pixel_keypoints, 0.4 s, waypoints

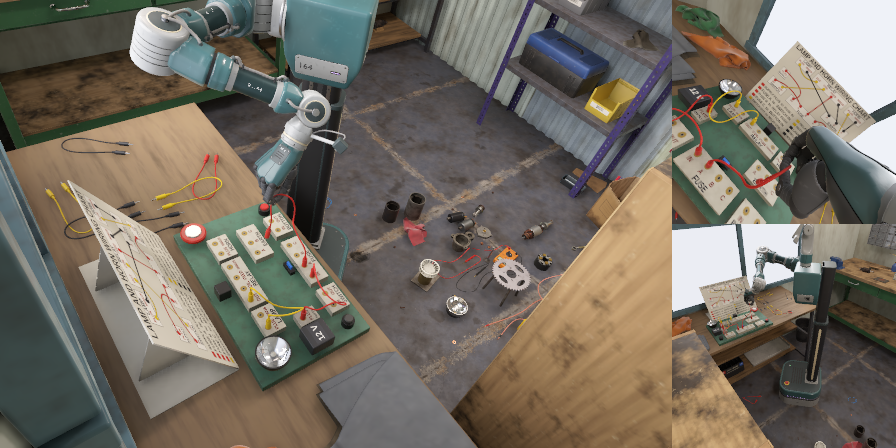R -133 -54 1125, -14 66 74, -65 51 -57, 0, tips 17 42 107, 20 51 108, 6 45 63, -10 43 56, -22 42 51. Base. Camera 1791, 14 -66 -74

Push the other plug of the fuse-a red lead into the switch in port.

R443415510443470509437476510t502511493i501489493m500500500r500500500l501500500 B500500500
